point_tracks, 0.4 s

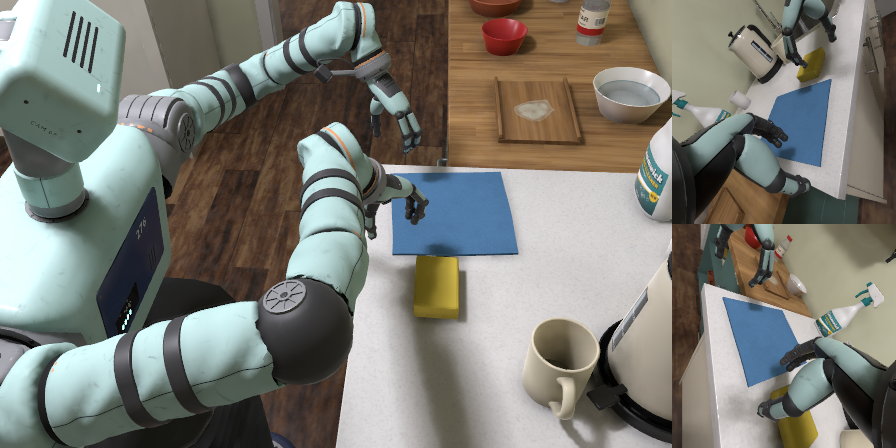R 84 0 921, 6 71 70, 87 -38 30, 56, tips 12 6 105, 18 74 106, 3 74 105. L 99 -150 1071, 7 71 70, -71 -45 53, 56, tips 13 -5 105, 18 -74 106, 4 -74 105. Camera 737, -6 -71 -71
0: (390.9, 160.7, 0.837)
1: (369.3, 232.3, 0.909)
2: (411.7, 213.3, 0.932)
3: (0.012, 0.006, 0.105)
4: (0.018, 0.074, 0.106)
5: (0.003, 0.074, 0.105)
10: (391.1, 78.0, 0.988)
11: (375.1, 129.9, 1.091)
12: (408.0, 146.3, 1.051)
13: (0.013, -0.005, 0.105)
14: (0.018, -0.074, 0.106)
15: (0.004, -0.074, 0.105)

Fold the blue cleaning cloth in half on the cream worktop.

0: (392.0, 179.2, 0.874)
1: (372.0, 247.1, 0.946)
2: (411.8, 226.1, 0.972)
3: (0.012, 0.004, 0.105)
5: (0.003, 0.075, 0.105)
10: (392.0, 100.3, 1.016)
11: (377.2, 147.7, 1.122)
12: (408.2, 165.9, 1.079)
13: (0.013, -0.004, 0.105)
14: (0.018, -0.074, 0.105)
15: (0.004, -0.073, 0.105)
